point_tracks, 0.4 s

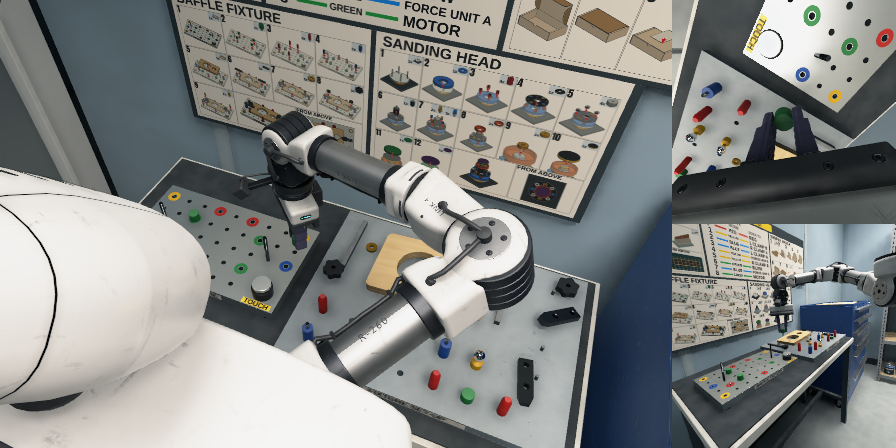R -68 23 978, 1 68 74, -38 -68 63, 21. Base. Camera 887, 0 -67 -74
0: (292.7, 187.5, 0.889)
1: (300.8, 244.0, 0.965)
2: (293.2, 228.2, 0.991)
base: (0.000, 0.000, 0.000)

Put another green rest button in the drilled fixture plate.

0: (257.3, 162.0, 0.942)
1: (266.7, 215.0, 1.021)
2: (262.2, 204.9, 1.039)
